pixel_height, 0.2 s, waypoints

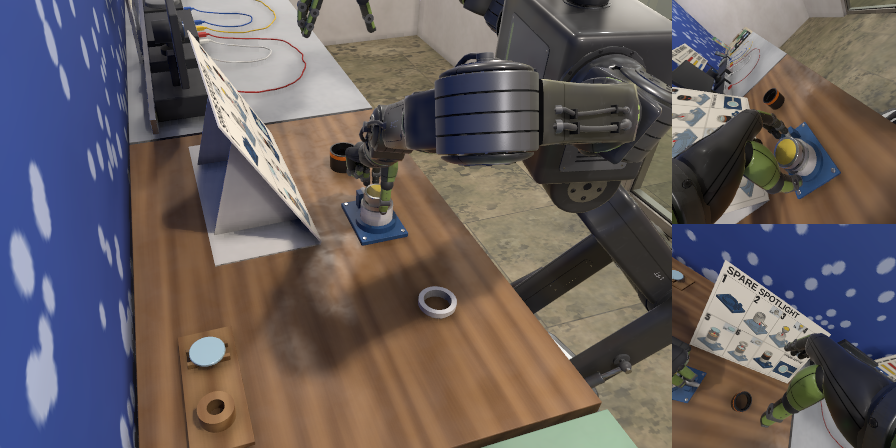R 3 348 1004, 0 100 0, -99 0 -15, 96, tips 15 -12 123, 21 106 124, 4 106 125, -13 107 122, -28 104 102. L 71 583 828, -2 100 4, 21 5 -98, 67, tips 15 -5 124, 24 -87 126, 7 -88 125, -10 -40 61, -22 -40 55. Base. Camera 658, 0 62 78, 100 0 0

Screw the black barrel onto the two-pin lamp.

R338027311500500500500 L376189081500501500499t500500500i500500500m500500500r500499504l501501503 B500499500
